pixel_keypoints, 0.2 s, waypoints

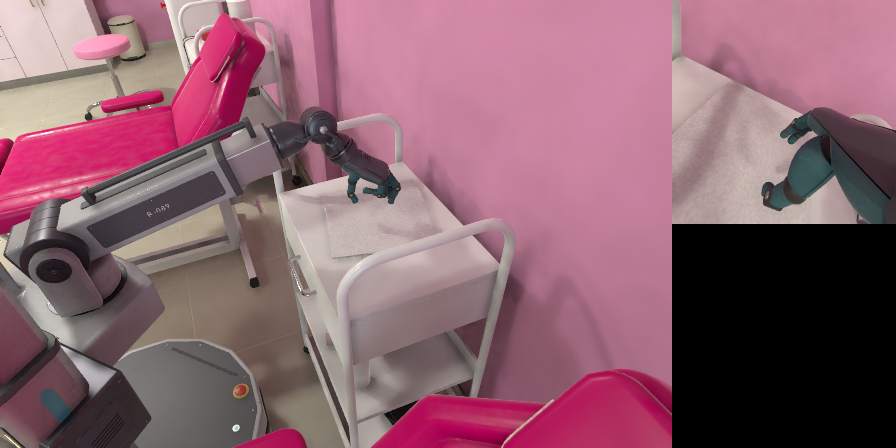R 87 -62 1054, 6 77 64, 100 -3 -6, 68, tips 15 6 122, 24 89 122, 6 89 123, -9 31 78, -18 32 70. Camera 1453, -7 -77 -63

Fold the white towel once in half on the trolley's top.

R535394504516458509556461497t501499500i500500500m500500500r500500500l500500501
